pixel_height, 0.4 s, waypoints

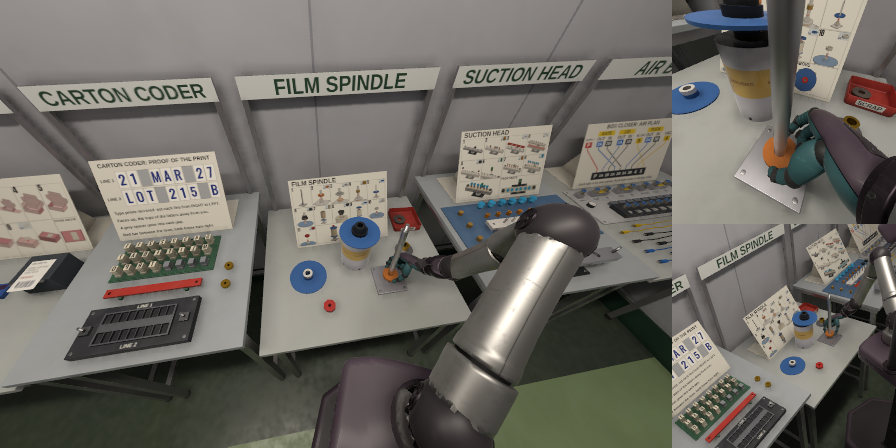R 216 777 442, -53 84 -15, -26 0 96, 34, tips 15 13 124, 15 80 125, 6 45 62, -10 43 56, -22 42 51. Base. Head 13 48. Camera 828, 0 74 67, 100 0 0

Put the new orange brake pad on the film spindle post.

R390273039500500500485t501509499i501491499m500499501r500500500l501499501 B500500500 E500500
